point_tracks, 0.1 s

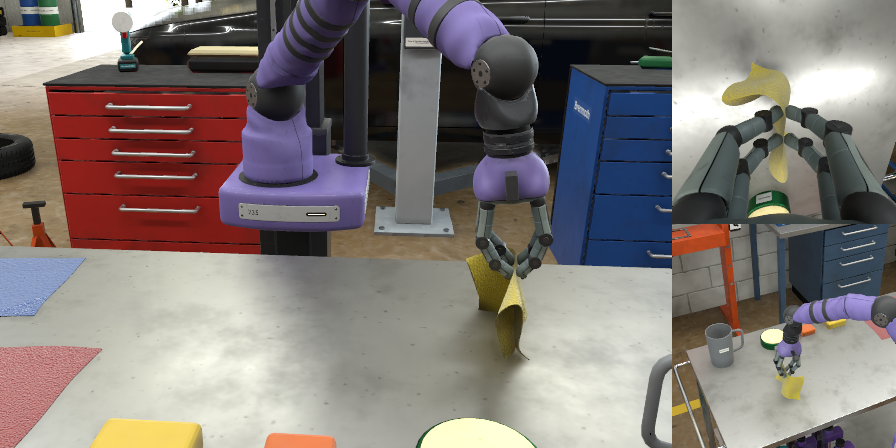R 235 49 854, 14 93 33, 97 -6 -24, 0, tips 18 -8 147, 18 9 147, -18 7 147, -18 -9 147. Camera 1305, 0 -93 -36
0: (508.9, 172.7, 0.814)
1: (506.1, 260.7, 0.856)
2: (522.0, 260.0, 0.851)
3: (0.018, -0.008, 0.147)
4: (0.018, 0.009, 0.147)
5: (-0.018, 0.007, 0.147)
6: (-0.018, -0.009, 0.147)

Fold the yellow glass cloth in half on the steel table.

0: (505.7, 174.0, 0.815)
1: (504.8, 261.8, 0.857)
2: (520.5, 260.8, 0.852)
3: (0.018, -0.004, 0.145)
4: (0.018, 0.003, 0.145)
5: (-0.018, 0.002, 0.144)
6: (-0.018, -0.004, 0.144)
